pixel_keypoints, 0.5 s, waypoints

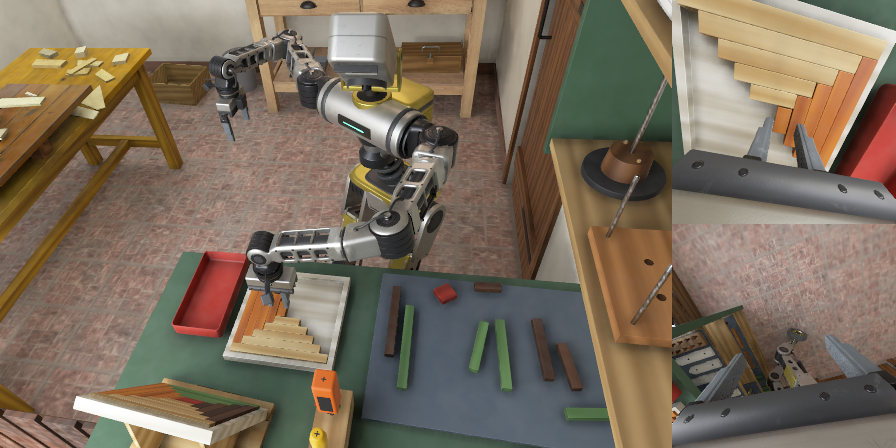R -318 -319 1550, 9 68 72, 27 -72 65, 110. L -144 196 1195, 9 69 72, -98 -7 18, 30. Base. Camera 1049, -8 -69 -72

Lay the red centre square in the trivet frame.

R394305500 L475572485464614488496614489
